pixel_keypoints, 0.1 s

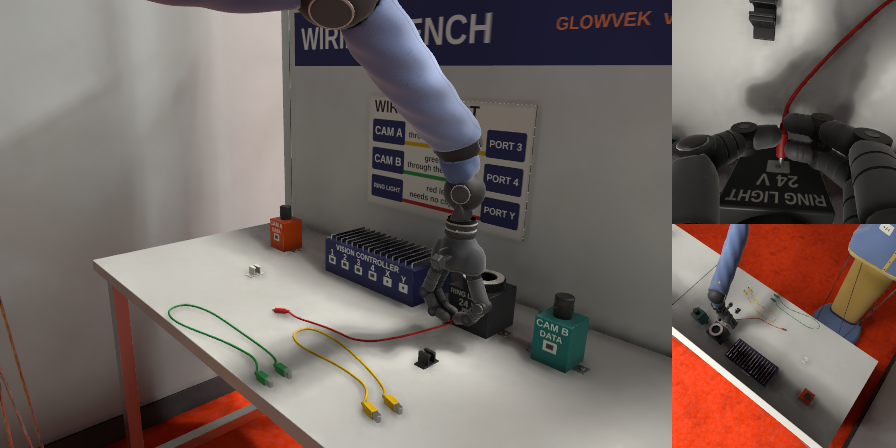R 234 192 1070, -2 96 27, -68 -21 70, 2, tips 0 -14 160, 15 9 161, -15 12 160. Base. Camera 518, 1 -96 -28

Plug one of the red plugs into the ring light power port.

R622557504620643505613639501t500519487i500484490m500487492 B500500500
